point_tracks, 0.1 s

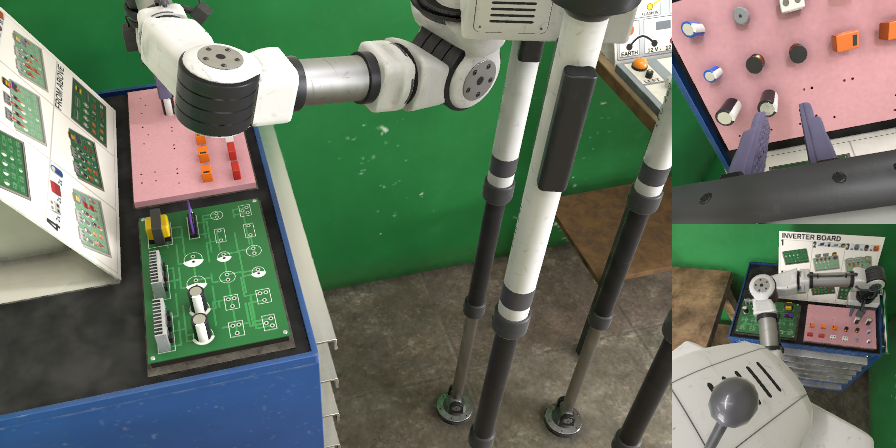R -291 -235 1237, 1 72 69, 23 67 -70, 31. Base. Camera 1732, -2 -72 -70
0: (149.1, 19.2, 1.154)
1: (161.6, 76.1, 1.255)
2: (163.5, 92.3, 1.220)
base: (0.000, 0.000, 0.000)

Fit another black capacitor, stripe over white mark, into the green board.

0: (148.9, 20.8, 1.173)
1: (161.1, 76.6, 1.274)
2: (163.0, 92.6, 1.239)
